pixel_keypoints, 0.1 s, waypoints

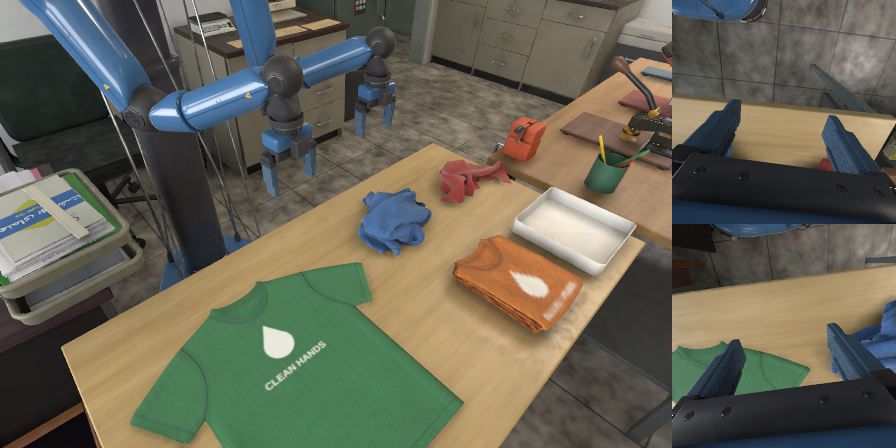R -97 -98 842, 0 75 66, 70 -47 54, 94. L 108 -279 1101, 0 75 66, 79 -41 46, 94. Base. Camera 650, 0 -75 -66

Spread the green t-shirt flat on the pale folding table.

R426397427418494428446452441 L531313422545373417511383439 B500500501
